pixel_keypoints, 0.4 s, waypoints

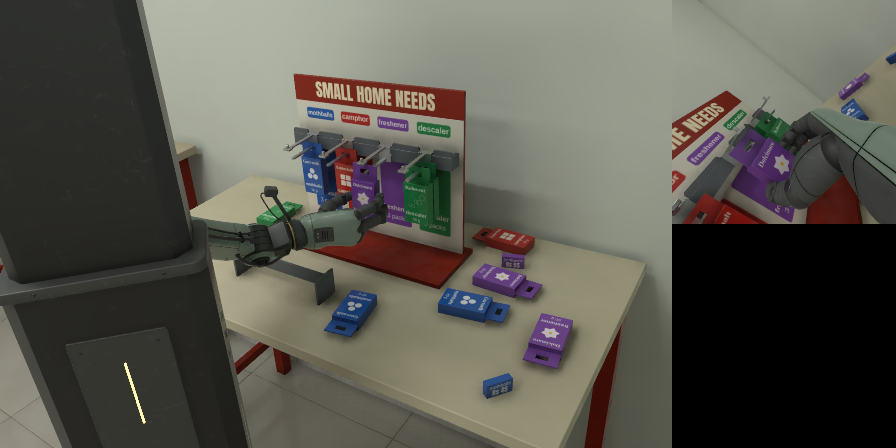R 61 -52 1335, 53 -44 72, 84 20 -50, 52, tips 20 19 149, 31 90 150, 8 90 150, -13 52 68. Base. Camera 1522, -9 -88 -47

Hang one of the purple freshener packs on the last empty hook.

R501495506518455503542462508t501516498i499492499m499493498r500499500 B500500500
